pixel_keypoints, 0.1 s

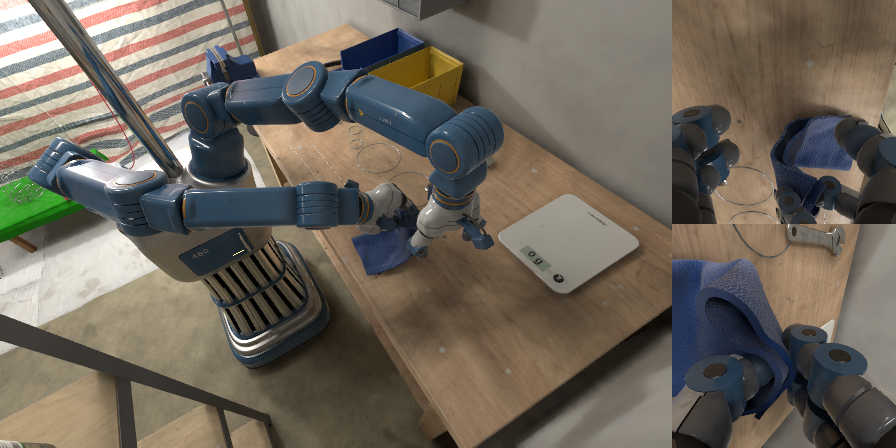R 138 -26 656, 78 1 63, 43 -74 -52, 0, tips 0 -11 116, 16 8 120, -16 8 119. L 193 26 582, 14 59 79, -87 45 -18, 69, tips 0 47 116, 15 -45 117, -15 -45 117. Camera 642, -14 -59 -80

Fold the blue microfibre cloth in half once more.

R525476502565483501570472501t500512492i499490494m500490495 L612457498582540498624504500t500500500i500500500m500500500
